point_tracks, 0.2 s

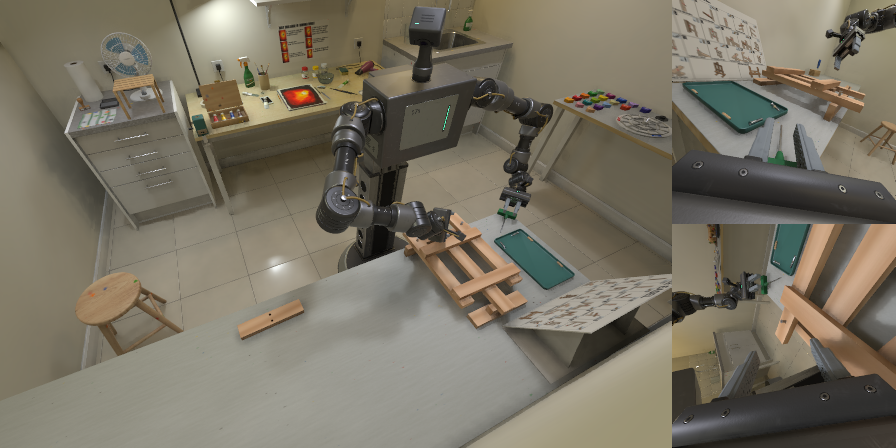R 404 1 1092, 60 -2 80, -14 98 13, 70. L 749 -55 1303, -52 68 -51, -85 -36 38, 28. Base. Camera 975, -2 -69 -73
0: (436.2, 224.0, 0.996)
1: (449.8, 211.0, 1.086)
2: (445.0, 235.6, 1.098)
10: (515.2, 192.5, 1.365)
11: (503.3, 208.2, 1.312)
12: (515.3, 212.1, 1.294)
base: (0.000, 0.000, 0.000)

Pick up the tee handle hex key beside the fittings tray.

0: (436.1, 224.0, 0.996)
1: (449.7, 210.9, 1.086)
2: (445.0, 235.6, 1.098)
10: (515.1, 192.5, 1.364)
11: (498.2, 206.7, 1.320)
12: (520.2, 213.9, 1.287)
